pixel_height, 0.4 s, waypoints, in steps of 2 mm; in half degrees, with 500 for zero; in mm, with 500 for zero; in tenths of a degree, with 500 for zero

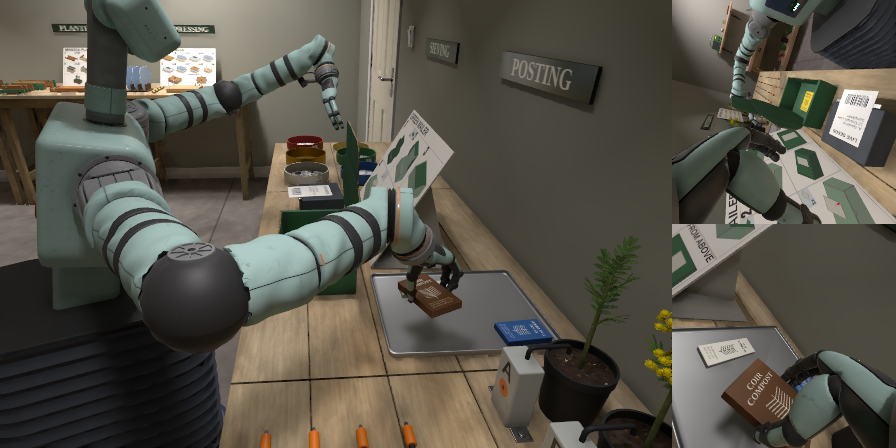R 158 408 588, 1 99 11, 90 -5 43, 52, tips 13 7 105, 17 72 105, 4 72 105. L 9 256 1158, 39 92 -2, 4 0 100, 74, tips 13 4 105, 18 -83 105, 3 -82 105. Base. Camera 1318, 0 44 90, 100 -1 0

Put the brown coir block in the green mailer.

R380295462495448498485t502526496i500484498m500490499 L338121531500500500501t500501500i500500501m500499500 B500500500
